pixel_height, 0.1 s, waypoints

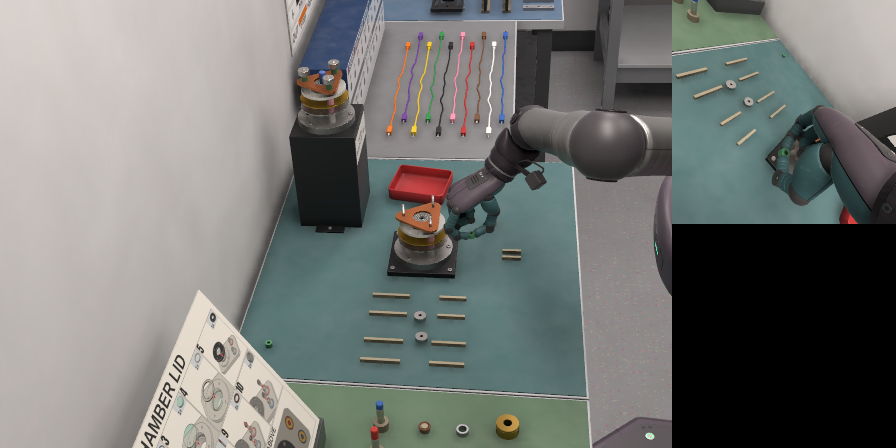R 156 1072 1365, -1 100 0, -99 -1 -17, 2, tips 17 34 106, 19 57 108, 7 45 63, -10 42 56, -22 42 51. Base. Camera 1180, -5 60 80, 100 8 0

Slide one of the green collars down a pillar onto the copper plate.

R461225129500500500499t500504498i500495498m500500500r500500501l500500500 B500500500
